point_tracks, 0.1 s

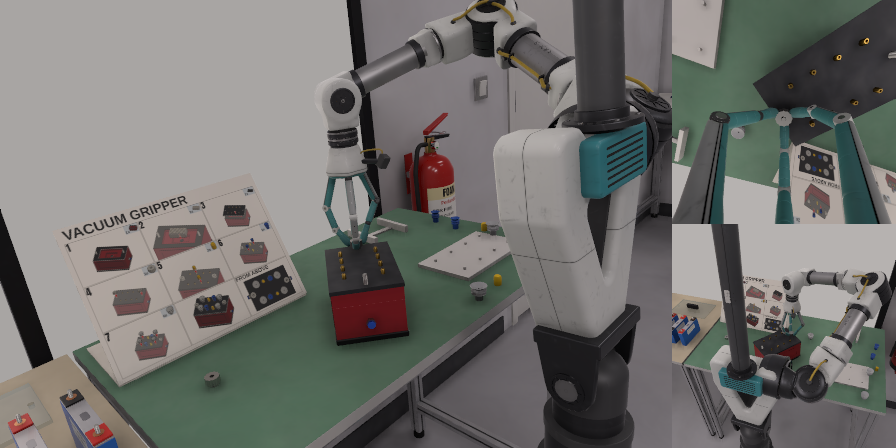R 40 36 1085, 12 94 32, -84 27 -47, 19, tips 0 -17 199, 14 8 199, -12 8 199. Base. Camera 517, -13 -94 -33
0: (347.6, 184.8, 1.046)
1: (361.9, 237.6, 1.094)
2: (346.4, 243.0, 1.076)
3: (0.000, -0.017, 0.199)
4: (0.014, 0.008, 0.199)
5: (-0.012, 0.008, 0.199)
base: (0.000, 0.000, 0.000)

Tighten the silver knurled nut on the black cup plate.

0: (348.0, 184.3, 1.046)
1: (359.6, 238.0, 1.091)
2: (349.6, 241.6, 1.079)
3: (0.000, -0.013, 0.197)
4: (0.008, 0.003, 0.197)
5: (-0.007, 0.003, 0.197)
